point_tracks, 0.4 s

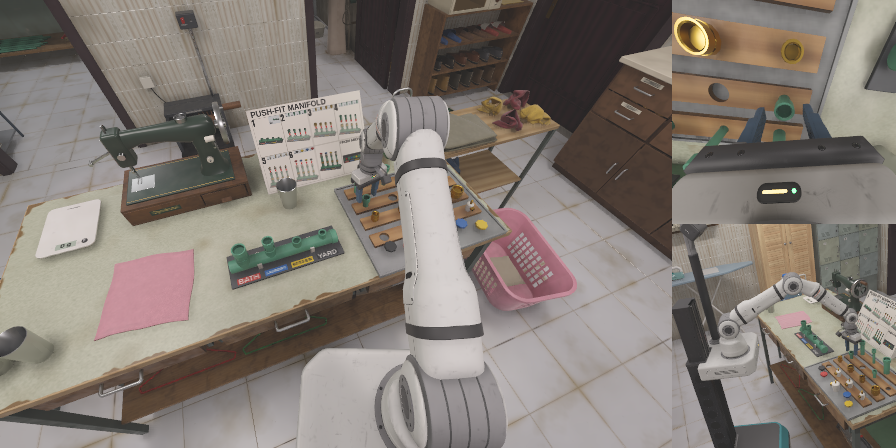R 106 -99 1016, -1 63 78, -84 42 -35, 53. Camera 805, 0 -62 -78
0: (368.7, 167.8, 0.922)
1: (373.7, 190.4, 1.028)
2: (356.9, 198.6, 1.003)

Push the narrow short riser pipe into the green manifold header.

0: (367.9, 171.8, 0.935)
1: (373.1, 193.7, 1.041)
2: (356.5, 201.9, 1.016)
